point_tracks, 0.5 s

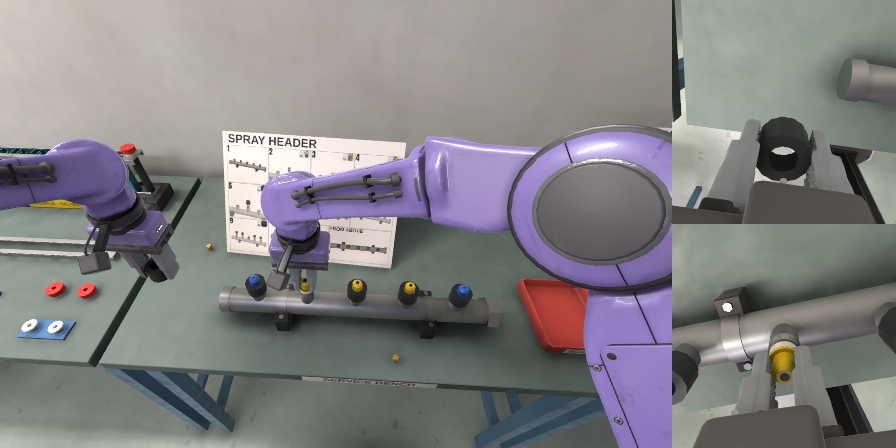R -59 110 588, 0 69 72, 100 6 -6, 18. L -313 78 541, 0 69 72, 100 6 -6, 37. Base. Head 5 46. Camera 626, 0 -69 -72
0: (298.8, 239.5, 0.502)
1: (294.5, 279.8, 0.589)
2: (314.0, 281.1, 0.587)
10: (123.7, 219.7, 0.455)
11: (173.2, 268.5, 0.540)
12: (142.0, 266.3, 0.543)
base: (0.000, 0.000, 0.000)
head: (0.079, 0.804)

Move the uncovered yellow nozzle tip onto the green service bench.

0: (298.3, 232.0, 0.489)
1: (298.5, 274.5, 0.576)
2: (309.2, 275.3, 0.575)
10: (123.6, 219.7, 0.455)
11: (170.4, 268.3, 0.540)
12: (144.7, 266.5, 0.543)
